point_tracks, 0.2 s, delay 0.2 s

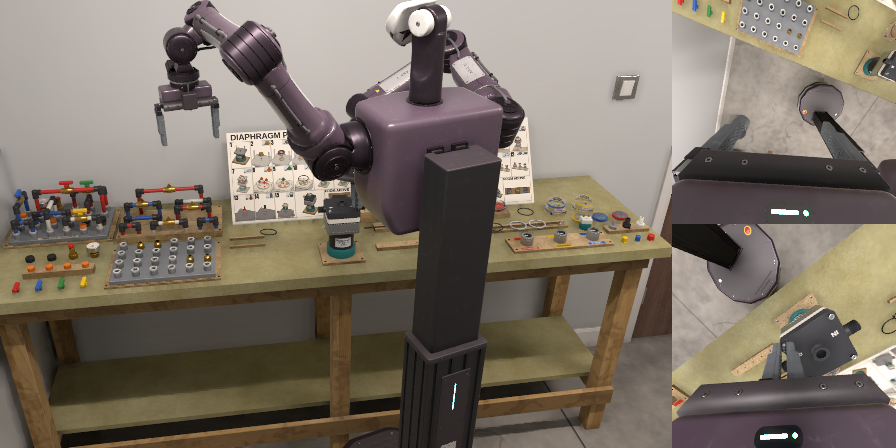R 62 -60 1902, -1 87 49, -93 -18 31, 7. L -337 -204 1533, 0 88 48, 91 -20 36, 110. Base. Camera 1064, 0 -87 -49
0: (357.6, 163.7, 1.844)
1: (361.1, 202.8, 1.898)
2: (352.2, 201.3, 1.906)
10: (183.7, 84.4, 1.475)
11: (216.7, 130.9, 1.556)
12: (161.1, 139.3, 1.509)
base: (0.000, 0.000, 0.000)

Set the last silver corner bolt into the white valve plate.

0: (357.7, 167.1, 1.850)
1: (360.1, 205.9, 1.905)
2: (353.5, 204.7, 1.911)
